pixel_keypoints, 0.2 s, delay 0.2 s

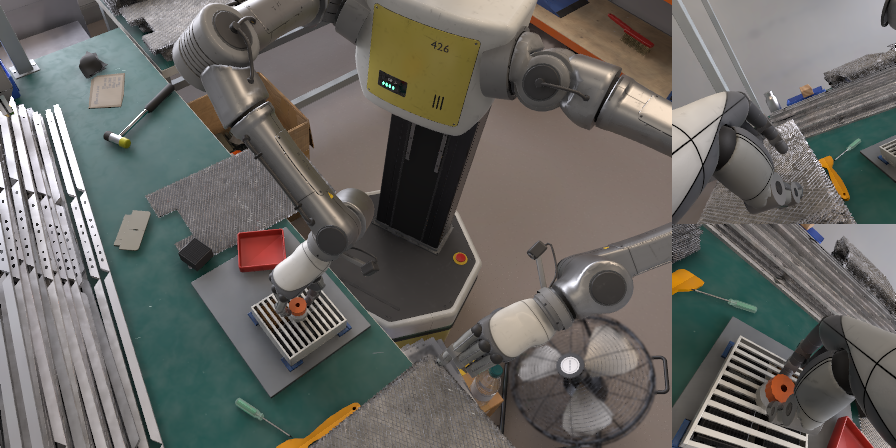R -72 155 1049, -3 57 82, -87 38 -30, 16, tips 15 28 134, 16 73 135, 7 48 68, -12 47 60. L 183 200 854, -54 54 65, 68 -16 71, 23, tips 14 -23 134, 16 -78 135, 7 -47 80, -11 -43 72. Base. Camera 1026, 2 -58 -82

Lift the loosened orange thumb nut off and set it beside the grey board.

R459573499466616496456622501t500511498i501491497m500500500r500500500 L674641500625683502608698498t500500500i500500500m500500500r500500500 B500500500
